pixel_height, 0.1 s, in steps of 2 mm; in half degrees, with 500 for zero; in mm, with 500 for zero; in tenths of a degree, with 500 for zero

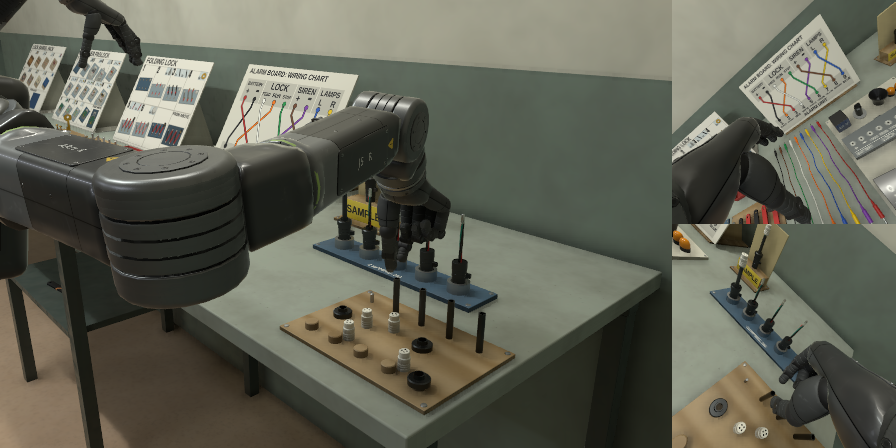R 82 307 765, -7 100 4, 51 0 86, 10, tips 15 29 124, 15 64 126, 7 43 74, -10 40 66, -21 39 60. L -467 92 1320, 0 100 0, -74 0 -68, 96, tips 15 12 123, 21 -106 124, 4 -106 125, -13 -107 122, -28 -104 102. Base. Camera 1197, 0 32 95, 100 0 0

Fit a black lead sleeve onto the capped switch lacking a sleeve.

R396274432500500500501t500500500i500500500m500500500r500500500l500500500 B500500500
